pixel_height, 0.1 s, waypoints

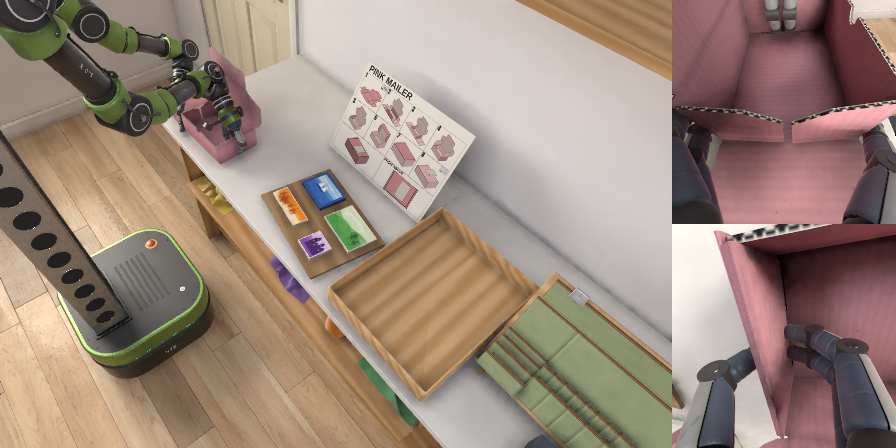R -280 1066 1102, 12 98 -13, -63 18 75, 3, tips 0 -12 143, 12 8 141, -12 8 141. L -411 1066 1247, 58 54 -61, -77 13 -62, 126, tips 0 88 138, 12 -85 139, -12 -76 145. Base. Camera 1089, 3 80 60, 100 -4 0

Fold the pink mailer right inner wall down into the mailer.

R237149016513500512498t500522489i500491497m500491497 L205116022502502498500t500493504i500503502m500509504 B501500500
